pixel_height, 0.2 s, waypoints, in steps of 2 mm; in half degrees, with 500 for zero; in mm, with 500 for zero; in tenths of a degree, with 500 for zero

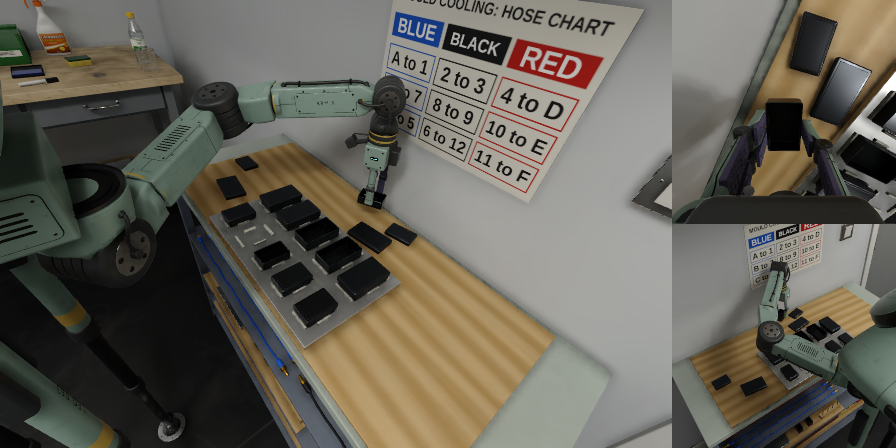R 129 457 662, 1 100 1, -39 1 -92, 42. Base. Camera 1392, 5 65 76, 100 -7 0

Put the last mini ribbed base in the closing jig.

R344194474499464501491 B500500500
